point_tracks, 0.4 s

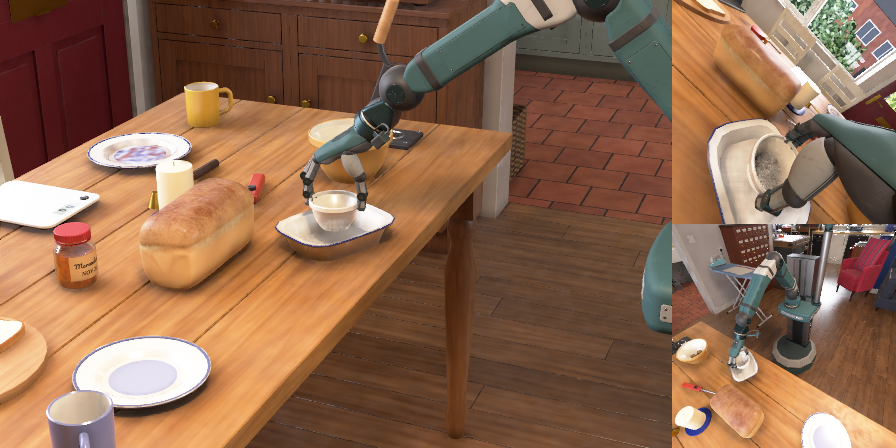R 0 -41 1935, 2 92 40, -93 -13 34, 78, tips 15 2 124, 21 95 125, 4 94 125. Camera 813, -1 -92 -40
0: (334.0, 133.5, 1.887)
1: (361.9, 202.9, 1.918)
2: (309.0, 196.0, 1.952)
3: (0.015, 0.002, 0.124)
4: (0.021, 0.095, 0.125)
5: (0.004, 0.094, 0.125)

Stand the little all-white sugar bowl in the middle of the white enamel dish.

0: (334.3, 140.3, 1.893)
1: (358.1, 208.8, 1.926)
2: (313.2, 202.8, 1.955)
3: (0.015, 0.018, 0.124)
4: (0.020, 0.085, 0.126)
5: (0.004, 0.089, 0.125)
